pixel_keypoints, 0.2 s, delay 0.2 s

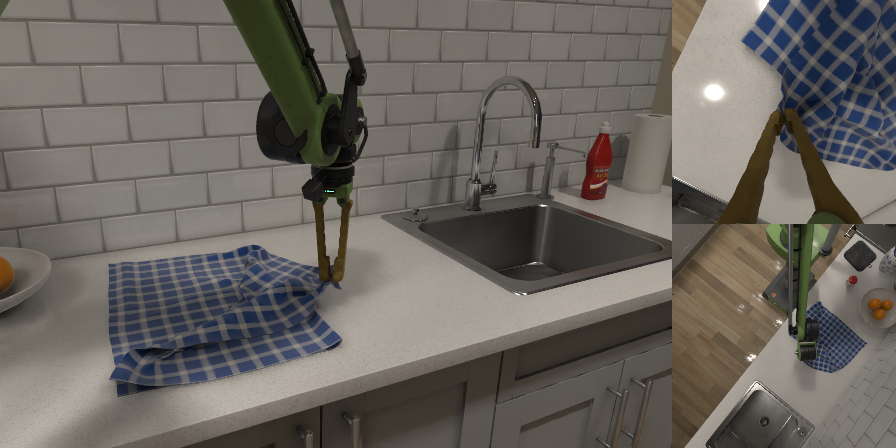R -7 80 910, -1 94 33, -98 -8 18, 2. Camera 1352, 1 -94 -33

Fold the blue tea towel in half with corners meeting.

R464421499472526497457523500
